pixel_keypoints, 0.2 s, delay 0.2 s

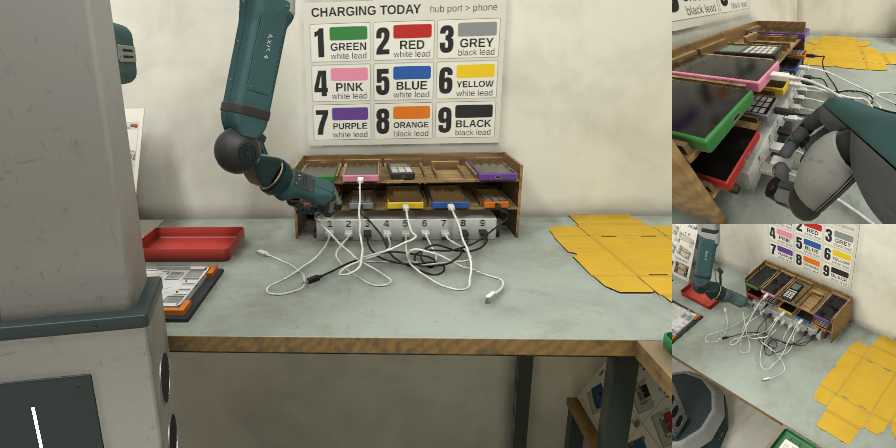R -35 -18 1084, 6 53 84, 99 4 -10, 1, tips 17 35 107, 18 57 109, 6 45 62. Base. Camera 1178, -3 -96 -29

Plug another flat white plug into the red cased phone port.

R473428504476482504484483505t502510495i503490494m500500500 B500500500
